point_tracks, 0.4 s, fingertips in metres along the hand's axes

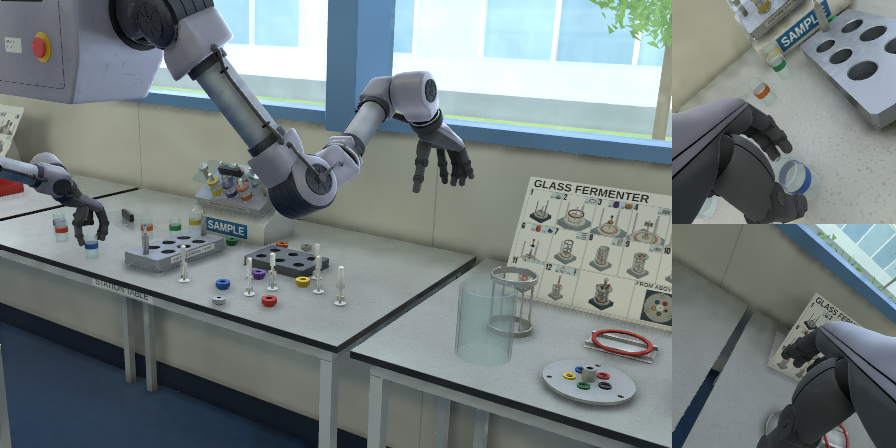R 203 -85 1511, -3 96 27, 68 -18 71, 96, tips 15 -12 123, 26 105 124, 5 106 125, -16 106 122, -40 102 103. L -642 37 1906, -3 96 27, -50 22 -84, 45, tips 15 -17 124, 23 -77 126, 5 -77 125, -11 -40 66, -27 -38 60. Base. Camera 1425, 3 -96 -27
0: (436.5, 124.5, 1.479)
1: (416.0, 186.1, 1.470)
2: (448.4, 178.3, 1.552)
3 thumb: (0.015, -0.012, 0.123)
4 index: (0.026, 0.105, 0.124)
5 middle: (0.005, 0.106, 0.125)
6 ring: (-0.016, 0.106, 0.122)
7 little: (-0.040, 0.102, 0.103)
10: (87.1, 192.4, 1.874)
11: (80.3, 240.0, 1.879)
12: (99.7, 234.1, 1.933)
13 thumb: (0.015, -0.017, 0.124)
14 index: (0.023, -0.077, 0.126)
15 middle: (0.005, -0.077, 0.125)
16 ring: (-0.011, -0.040, 0.066)
17 little: (-0.027, -0.038, 0.060)
base: (0.000, 0.000, 0.000)

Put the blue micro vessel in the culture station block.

0: (436.4, 124.6, 1.478)
1: (416.0, 186.2, 1.469)
2: (448.3, 178.4, 1.552)
10: (87.1, 192.4, 1.874)
11: (84.1, 238.8, 1.889)
12: (96.1, 235.2, 1.923)
13 thumb: (0.015, -0.029, 0.124)
14 index: (0.022, -0.065, 0.126)
15 middle: (0.005, -0.065, 0.125)
16 ring: (-0.011, -0.041, 0.066)
